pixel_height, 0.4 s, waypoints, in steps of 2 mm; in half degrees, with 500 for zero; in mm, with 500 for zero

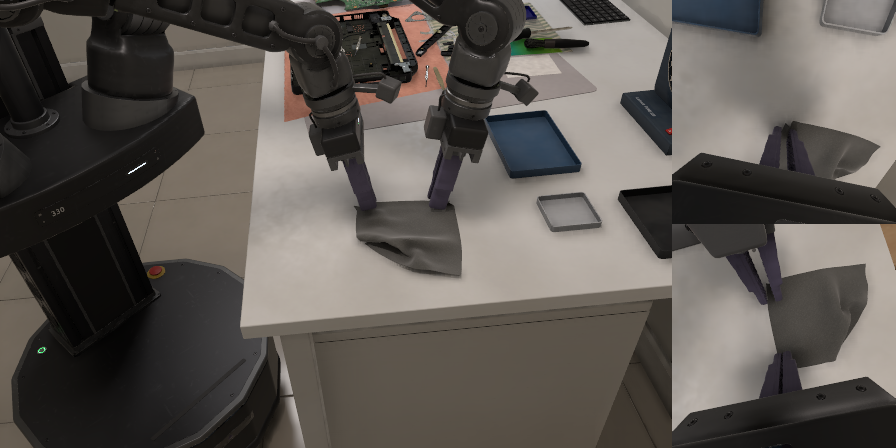R 2 537 687, 22 97 -4, -2 -3 -100, 2. L 107 537 683, -22 97 -3, -2 -4 -100, 12. Camera 1303, -5 65 76, 100 8 0

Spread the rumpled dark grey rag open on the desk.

R365202381500499500503 L437198381501499500489
